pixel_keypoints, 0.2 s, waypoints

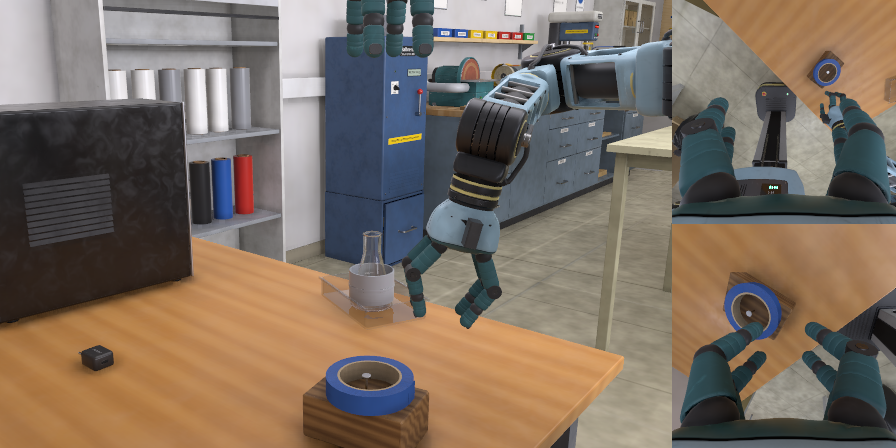R 131 101 816, -22 94 24, 98 22 5, 43, tips 19 -29 131, 19 30 131, -19 29 131, -19 -29 131. L 42 -154 557, 0 97 25, -8 -25 97, 112, tips 19 66 131, 19 -66 131, -19 -66 131, -19 66 131. Camera 480, 0 -97 -25

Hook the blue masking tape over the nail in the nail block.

R639475497587605497639620498t500499500i500500500m500500500r500500500 L550082500
